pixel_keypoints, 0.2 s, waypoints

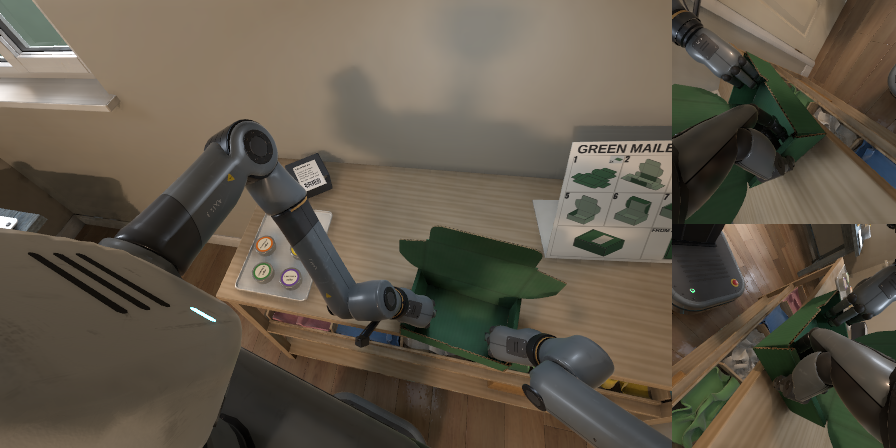R 388 267 771, 47 14 87, -88 -2 48, 3, tips 19 40 122, 25 61 122, 6 58 123, -14 43 57. L 174 204 829, 4 8 100, -96 -29 6, 17, tips 17 -36 123, 26 -70 124, 6 -69 124, -13 -41 60. Base. Camera 1649, -15 -56 -82

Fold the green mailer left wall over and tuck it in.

R669693507675680508668678503t504535480i499486495m500484491r500500500 L582638497568623497577627498t503476490i500508498m500512496r500500500 B500500500
